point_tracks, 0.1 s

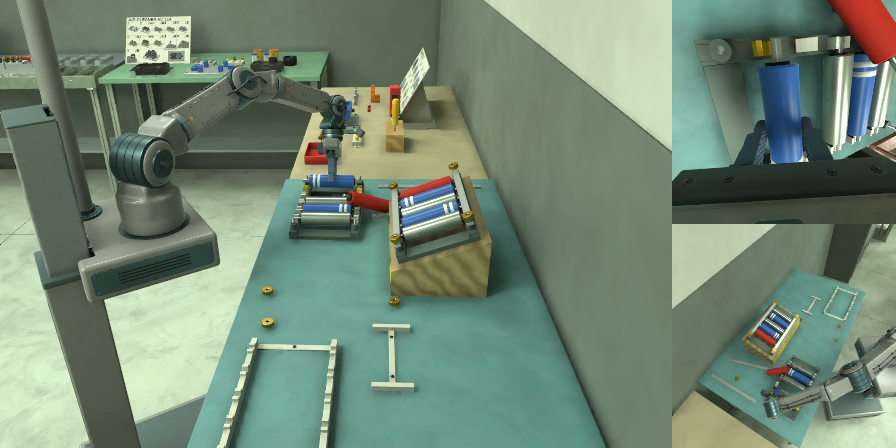R -12 -140 1847, -1 100 3, -9 3 -100, 39. Base. Camera 1637, -3 -89 -46
0: (331.7, 139.5, 1.844)
1: (332.2, 178.6, 1.876)
2: (330.4, 177.7, 1.817)
base: (0.000, 0.000, 0.000)

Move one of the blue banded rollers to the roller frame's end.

0: (331.8, 141.1, 1.846)
1: (332.1, 180.0, 1.874)
2: (330.6, 179.2, 1.824)
